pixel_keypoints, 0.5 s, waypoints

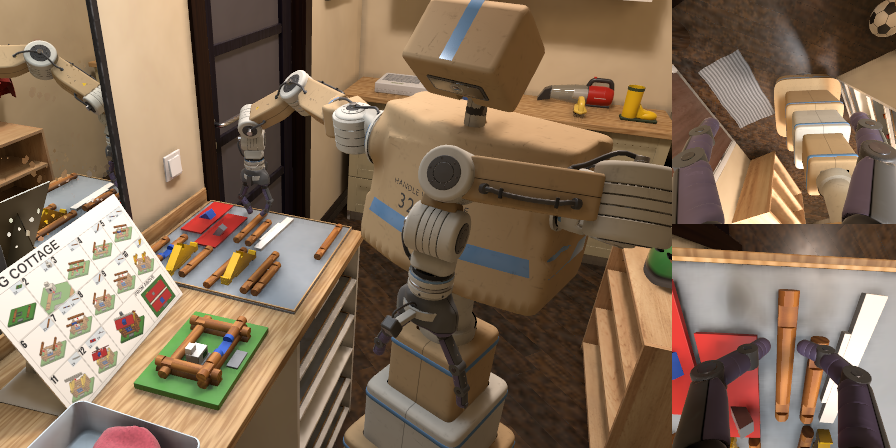R -249 -41 1726, -3 88 47, 95 18 -27, 25, tips 0 -22 146, 0 21 146. L 121 215 804, -3 88 48, -72 -35 60, 126, tips 0 75 146, 0 -74 147. Base. Camera 841, 3 -88 -48

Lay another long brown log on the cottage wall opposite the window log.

R420437507414487508429492506t500500500i500500500 L590619500 B500500500
